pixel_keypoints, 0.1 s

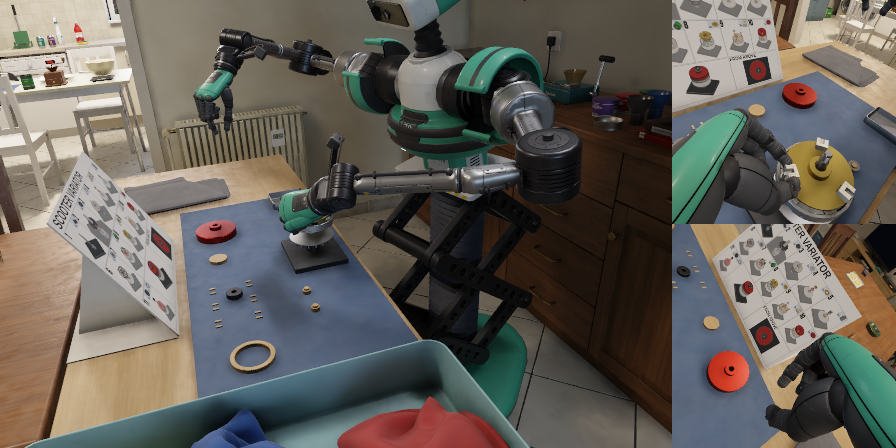R -289 -241 1283, 6 90 43, -60 38 -71, 11, tips 15 28 125, 15 65 126, 7 43 74, -10 40 66, -21 40 59. L -65 -16 1088, 13 31 94, 99 -3 -13, 4, tips 15 -33 124, 16 -60 126, 7 -44 66, -10 -42 58, -21 -41 53. Base. Camera 572, -6 -90 -43

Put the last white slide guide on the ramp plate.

R377282500390353502379358498t500500500i500499500m500500500r500500499l500500500 L457457500473487500464488500t499500500i500501500m500500499r500500499l500500499 B500500500
